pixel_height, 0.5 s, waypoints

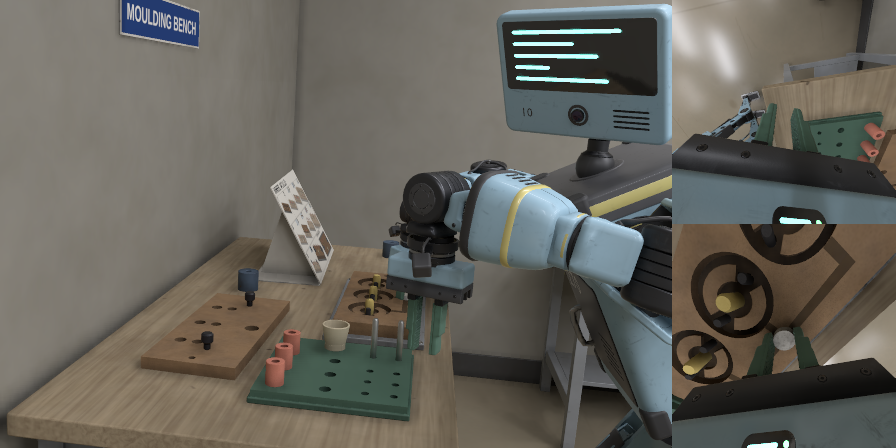R 199 488 1655, -7 99 8, 74 -1 68, 28. L 145 348 939, 0 100 0, -87 0 50, 21. Base. Camera 519, 1 19 98, 100 -6 0

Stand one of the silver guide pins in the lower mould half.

R405289037500500500511 L423342171 B500500500
